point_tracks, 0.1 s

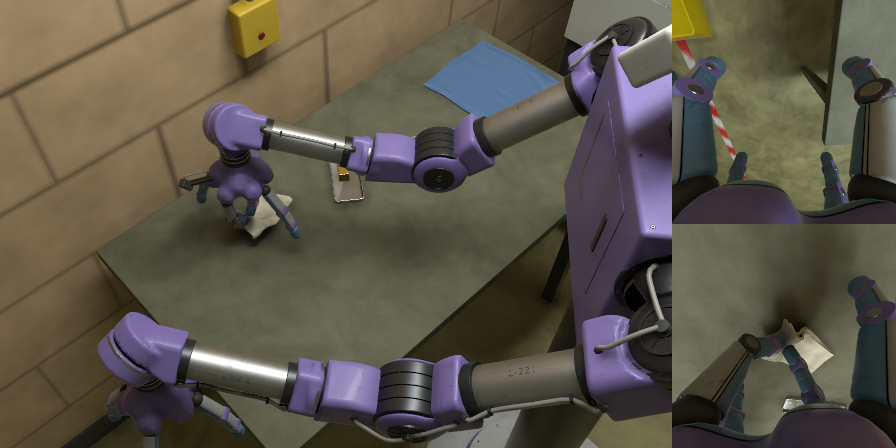R -194 -20 1521, 2 61 79, 43 -72 55, 1, tips 0 -10 179, 116 0 177, 0 10 178, -120 0 176. L -277 342 1204, 3 61 79, 14 -78 61, 195, tips 0 110 179, 110 0 179, 0 -110 179, -110 0 179. Camera 1244, -3 -61 -79
0: (239.0, 177.1, 1.426)
1: (243.7, 217.1, 1.515)
2: (248.4, 210.4, 1.526)
3: (0.000, -0.010, 0.179)
4: (0.116, 0.000, 0.177)
5: (0.000, 0.010, 0.178)
6: (-0.120, 0.000, 0.176)
10: (158.7, 391.3, 1.110)
11: (191.0, 364.3, 1.269)
12: (156.0, 483.7, 1.139)
13: (0.000, 0.110, 0.179)
14: (0.110, 0.000, 0.179)
15: (0.000, -0.110, 0.179)
16: (-0.110, 0.000, 0.179)

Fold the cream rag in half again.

0: (239.2, 168.7, 1.419)
1: (244.5, 209.3, 1.508)
2: (249.1, 202.7, 1.519)
3: (0.000, 0.013, 0.164)
4: (0.115, 0.000, 0.177)
5: (0.000, -0.021, 0.156)
6: (-0.119, 0.000, 0.176)
10: (158.7, 391.3, 1.110)
11: (190.9, 364.3, 1.269)
12: (156.0, 483.7, 1.139)
